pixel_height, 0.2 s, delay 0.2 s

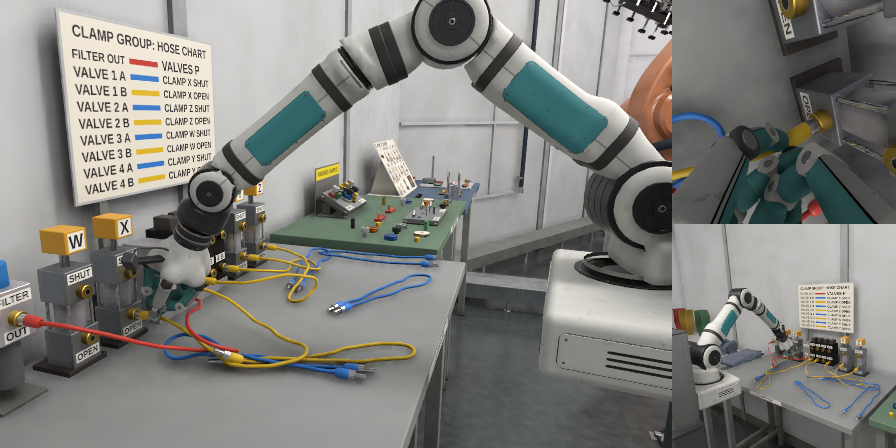R -300 333 805, -46 88 14, 2 -14 99, 14, tips 0 -7 145, -20 7 93, 16 21 147, 1 10 147, 12 4 124. Base. Camera 393, 0 22 98, 100 -1 0

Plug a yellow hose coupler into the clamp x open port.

R157311060500500500495t500504496i500500501m500500500r506493494l500500500 B500500500
